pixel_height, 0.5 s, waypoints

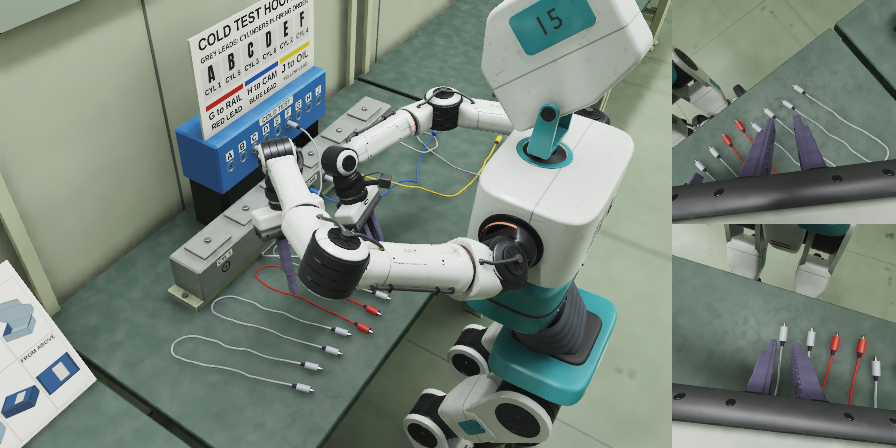R 115 1028 1005, 37 91 -18, -43 -1 -90, 22. L -52 903 805, 16 93 -34, -90 0 -44, 27. Base. Camera 1103, 1 68 73, 100 -1 0

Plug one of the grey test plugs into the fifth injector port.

R388277015500498500500 B500500500
